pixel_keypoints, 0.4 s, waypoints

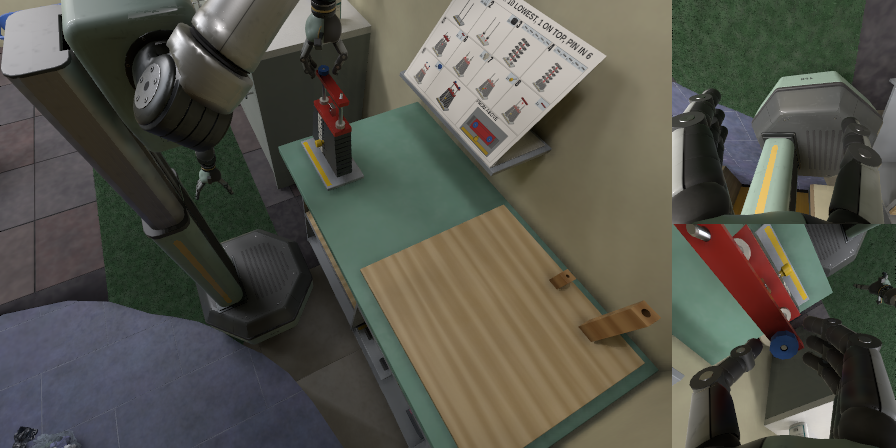R -35 -439 901, -3 51 86, -100 -6 0, 48, tips 0 -34 145, 23 29 146, 0 32 147, -23 28 146. L -573 -148 1505, -12 65 75, 97 -8 22, 126, tips 0 76 145, 23 -74 147, 0 -74 147, -23 -74 147. Base. Camera 1701, 2 -51 -86

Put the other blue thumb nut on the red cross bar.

R487197494498265495476263495t500501500i500501500m500500499r500502500 L374423500 B500500500
